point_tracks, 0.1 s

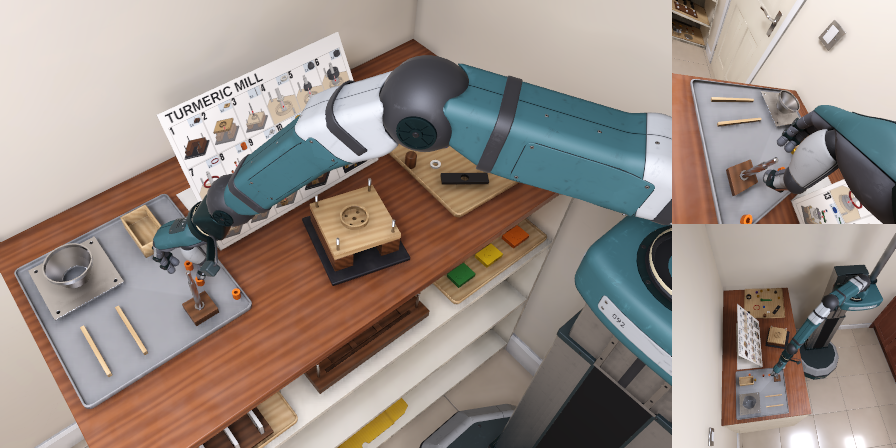R -259 78 1064, 1 62 78, -95 -24 20, 39, tips 15 20 124, 21 74 125, 5 75 125. Base. Camera 1029, -1 -62 -78
0: (170.0, 225.1, 0.970)
1: (200.8, 272.5, 1.058)
2: (169.8, 263.7, 1.070)
3: (0.015, 0.020, 0.124)
4: (0.021, 0.074, 0.125)
5: (0.005, 0.075, 0.125)
base: (0.000, 0.000, 0.000)

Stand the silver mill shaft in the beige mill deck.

0: (172.3, 233.5, 0.986)
1: (200.3, 278.8, 1.075)
2: (174.1, 271.3, 1.085)
3: (0.015, 0.024, 0.124)
4: (0.021, 0.070, 0.125)
5: (0.005, 0.072, 0.124)
